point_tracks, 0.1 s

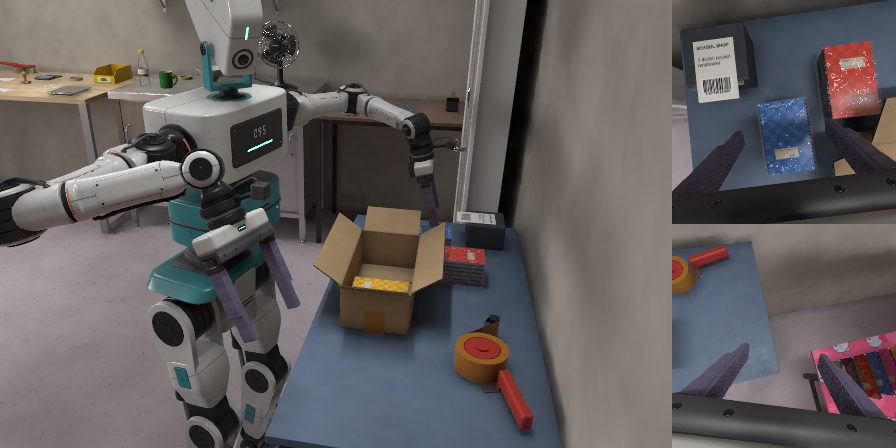R -105 150 914, 39 91 14, -53 34 -78, 103. L 282 -32 1624, 25 90 36, -17 41 -90, 120. Base. Camera 773, 1 -91 -42
0: (239.1, 248.4, 0.898)
1: (292.2, 298.7, 0.962)
2: (244.9, 334.5, 0.866)
10: (425.3, 172.8, 1.581)
11: (432.7, 221.6, 1.562)
12: (433.6, 202.5, 1.687)
base: (0.000, 0.000, 0.000)

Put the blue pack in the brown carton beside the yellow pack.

0: (239.2, 248.5, 0.897)
1: (292.2, 298.8, 0.961)
2: (244.9, 334.6, 0.866)
10: (424.4, 183.2, 1.594)
11: (431.8, 231.7, 1.574)
12: (432.7, 212.1, 1.700)
